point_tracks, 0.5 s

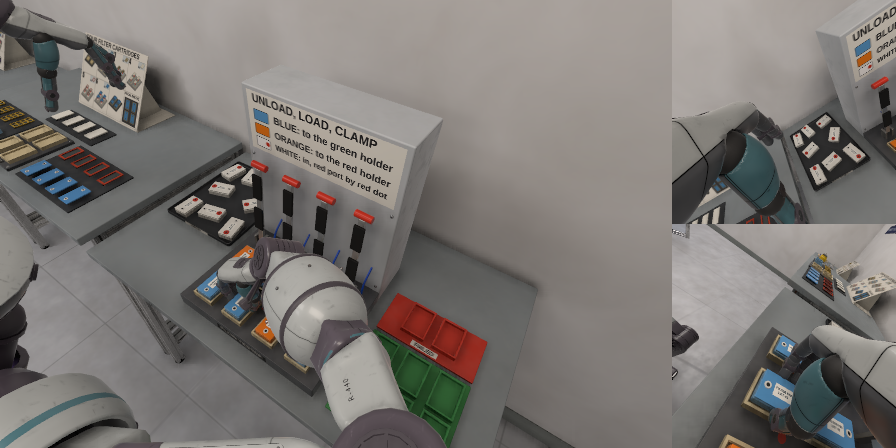R -233 188 868, -6 71 71, -83 -43 36, 45, tips 21 26 153, 30 92 154, 6 93 154. L -536 -283 744, -6 71 70, -54 57 -62, 119, tips 21 14 152, 30 -130 154, 6 -130 154. Base. Camera 795, 6 -71 -70
0: (234.7, 268.8, 0.784)
1: (251.4, 304.9, 0.857)
2: (232.1, 291.7, 0.880)
3: (0.021, 0.026, 0.153)
4: (0.030, 0.092, 0.154)
5: (0.006, 0.093, 0.154)
10: (56.0, 28.8, 0.659)
11: (50.7, 102.2, 0.701)
12: (114.8, 80.2, 0.787)
13: (0.021, 0.014, 0.152)
14: (0.030, -0.130, 0.154)
15: (0.006, -0.130, 0.154)
base: (0.000, 0.000, 0.000)

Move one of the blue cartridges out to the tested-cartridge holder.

0: (232.5, 259.9, 0.758)
1: (247.6, 296.3, 0.833)
2: (232.5, 286.0, 0.851)
3: (0.023, 0.042, 0.150)
4: (0.029, 0.080, 0.152)
5: (0.006, 0.085, 0.152)
10: (55.7, 28.7, 0.659)
11: (50.3, 102.1, 0.700)
12: (114.6, 80.1, 0.786)
